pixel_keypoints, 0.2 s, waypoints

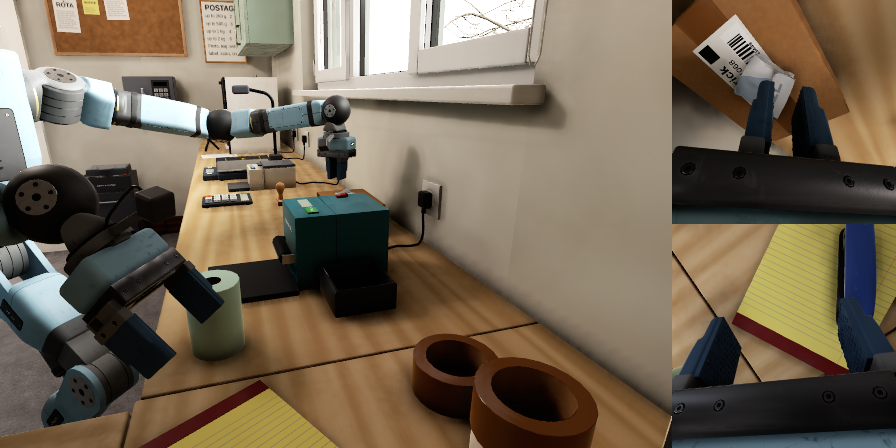R -154 105 408, 69 72 9, -20 30 -93, 85. L 3 -138 1135, 1 95 31, -87 -15 47, 19. Camera 1153, -1 -95 -31

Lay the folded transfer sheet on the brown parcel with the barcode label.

R260528503373617501313703502 L496353484491419485503421485
